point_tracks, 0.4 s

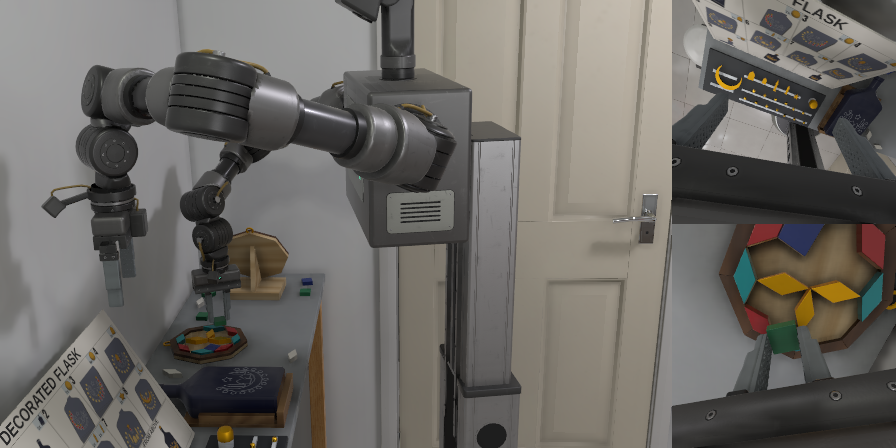R -287 224 1870, 3 95 30, -95 12 -30, 28. L -326 91 1165, 3 96 29, -10 -29 95, 110. Base. Camera 814, -3 -96 -29
0: (214.4, 268.7, 1.834)
1: (227.8, 313.0, 1.877)
2: (208.2, 316.1, 1.862)
10: (112.6, 206.8, 1.130)
11: (128.1, 267.7, 1.227)
12: (114.3, 298.7, 1.103)
base: (0.000, 0.000, 0.000)

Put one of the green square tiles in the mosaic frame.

0: (215.0, 273.9, 1.838)
1: (227.4, 318.3, 1.880)
2: (209.8, 321.1, 1.866)
10: (112.7, 206.7, 1.130)
11: (128.2, 267.6, 1.227)
12: (114.4, 298.6, 1.103)
